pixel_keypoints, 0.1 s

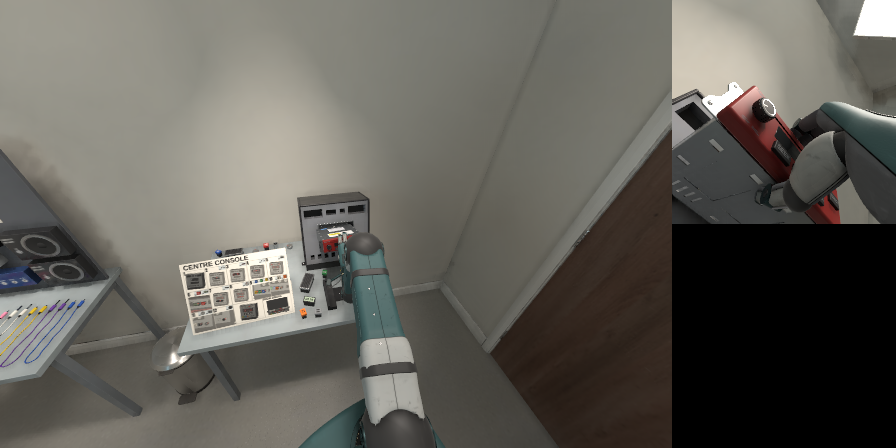R 25 76 996, -6 -43 90, -4 -90 -43, 45, tips 15 11 124, 21 70 125, 4 72 125. Base. Head -28 35. Camera 916, 0 -82 -57

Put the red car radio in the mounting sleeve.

R508545497506530494505515500t505538491i499483495m500493497 B500500500
